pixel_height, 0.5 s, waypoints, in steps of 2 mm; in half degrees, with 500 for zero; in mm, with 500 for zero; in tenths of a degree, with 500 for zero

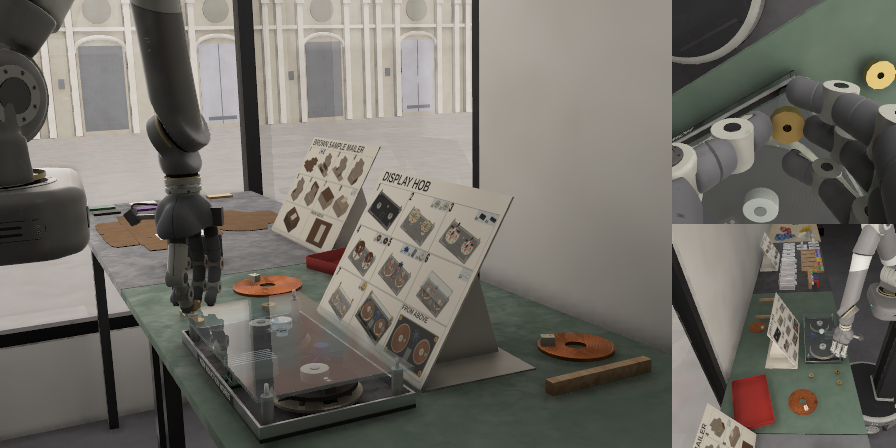R -258 356 1248, 0 100 -1, 16 1 99, 21, tips 0 -21 175, 30 10 175, 0 24 178, -30 10 174. Base. Camera 1292, -1 19 98, 100 4 0

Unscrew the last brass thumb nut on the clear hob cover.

R190295468501371501485t500516493i500500500m500484495r500500500 B500500500
